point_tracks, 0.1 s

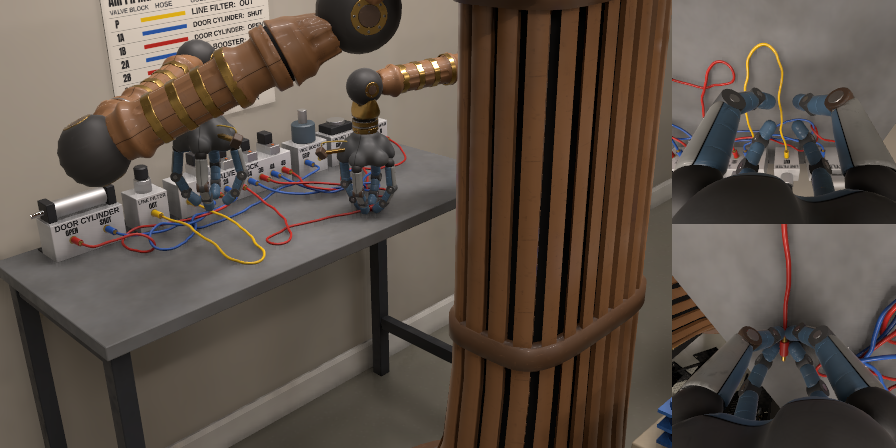R 73 -46 1975, 3 92 39, 40 -37 84, 16, tips 0 -12 180, 14 2 180, 0 24 179, -23 0 178. L -256 -56 1733, 4 92 40, -4 40 -91, 42, tips 0 31 179, 30 0 179, 0 -31 179, -31 0 179. Base. Camera 766, -4 -92 -40
0: (364.9, 154.9, 1.928)
1: (363.1, 206.2, 1.960)
2: (368.7, 200.8, 1.990)
3: (0.000, -0.012, 0.180)
4: (0.014, 0.002, 0.180)
5: (0.000, 0.024, 0.179)
6: (-0.023, 0.000, 0.178)
10: (204.8, 140.2, 1.685)
11: (208.1, 201.5, 1.705)
12: (213.5, 190.3, 1.761)
13: (0.000, 0.031, 0.179)
14: (0.030, 0.000, 0.179)
15: (0.000, -0.031, 0.179)
16: (-0.031, 0.000, 0.179)
base: (0.000, 0.000, 0.000)

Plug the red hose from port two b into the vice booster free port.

0: (365.3, 157.1, 1.931)
1: (365.2, 207.0, 1.970)
2: (368.3, 203.9, 1.987)
3: (0.000, -0.005, 0.176)
4: (0.004, 0.000, 0.175)
5: (0.000, 0.017, 0.176)
6: (-0.016, 0.000, 0.175)
10: (204.8, 140.2, 1.685)
11: (208.1, 201.5, 1.705)
12: (213.5, 190.3, 1.762)
